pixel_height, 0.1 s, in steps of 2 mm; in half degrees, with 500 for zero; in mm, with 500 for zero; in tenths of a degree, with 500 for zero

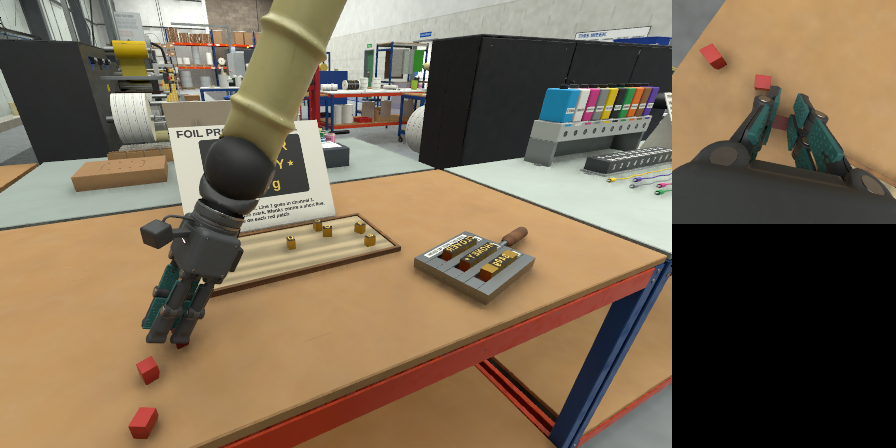R -225 309 332, -44 84 -33, -61 0 79, 20. Base. Camera 1210, 0 43 90, 100 0 0

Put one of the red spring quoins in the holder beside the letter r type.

R167319453500500500494 B500500500
